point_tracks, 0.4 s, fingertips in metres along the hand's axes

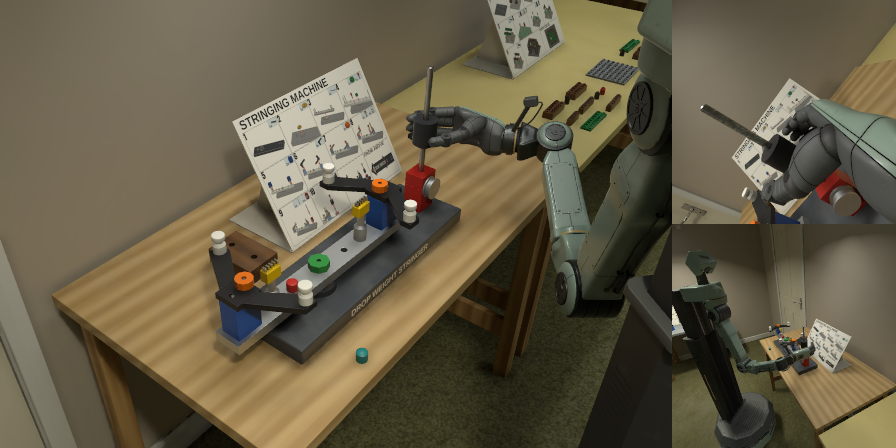R 186 -194 1391, -95 21 -24, -31 -50 81, 90, tips 19 2 149, 27 111 150, 5 111 150, -16 112 146. Base. Camera 895, 1 -81 -59
0: (475.9, 120.1, 1.420)
1: (435.7, 140.4, 1.347)
2: (413.5, 120.0, 1.436)
3 thumb: (0.019, 0.002, 0.149)
4 index: (0.027, 0.111, 0.150)
5 middle: (0.005, 0.111, 0.150)
6 ring: (-0.016, 0.112, 0.146)
base: (0.000, 0.000, 0.000)

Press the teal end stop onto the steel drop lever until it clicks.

0: (476.4, 116.9, 1.416)
1: (436.1, 137.2, 1.343)
2: (413.8, 116.8, 1.432)
